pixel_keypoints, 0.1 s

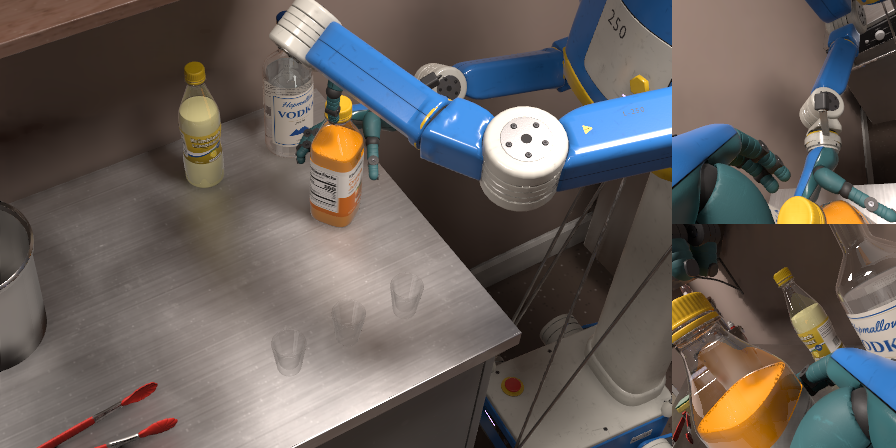R 1 -95 1662, -35 85 -40, -93 -28 22, 96, tips 15 -15 122, 21 105 124, 4 106 125. L 10 -183 1551, -2 66 76, -36 70 -62, 64, tips 17 -8 124, 21 -87 125, 4 -86 125. Base. Camera 1303, 2 -65 -76

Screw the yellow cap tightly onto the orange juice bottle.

R527315500t500502500i500501500m500500500 L528191475516318477534266476t500500500i500502500m500500500 B500500500
